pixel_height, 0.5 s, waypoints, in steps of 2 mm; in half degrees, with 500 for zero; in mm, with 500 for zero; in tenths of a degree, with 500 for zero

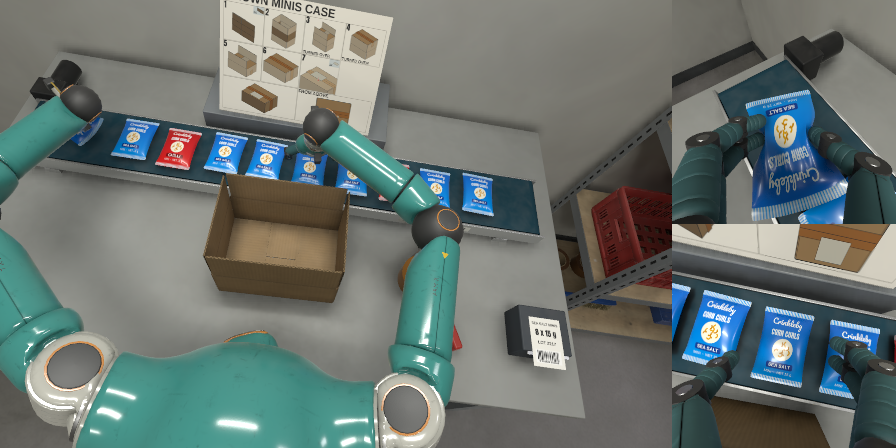R 33 814 618, -3 92 40, 99 -3 14, 99, tips 0 -59 146, 12 58 147, -12 58 147. L -568 823 677, -54 74 41, 66 7 74, 46, tips 0 36 145, 12 -27 146, -12 -28 146. Base. Camera 1745, 10 88 46, 99 -11 0

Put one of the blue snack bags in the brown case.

R311154465500500500501t500500500i500500500m500500500 L100129490478530486497t500499500i500500500m500503500 B500500500
